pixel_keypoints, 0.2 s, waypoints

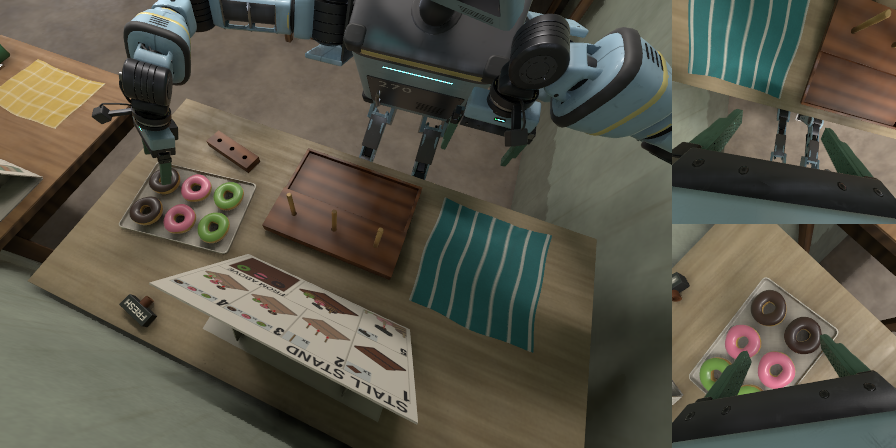R -427 -143 717, -35 59 72, -58 -75 33, 96. L 280 -148 602, 0 42 91, -94 -32 15, 110. Base. Camera 1509, 0 -42 -91

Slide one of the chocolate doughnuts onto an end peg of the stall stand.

R318350518330436515313388514 L668319500
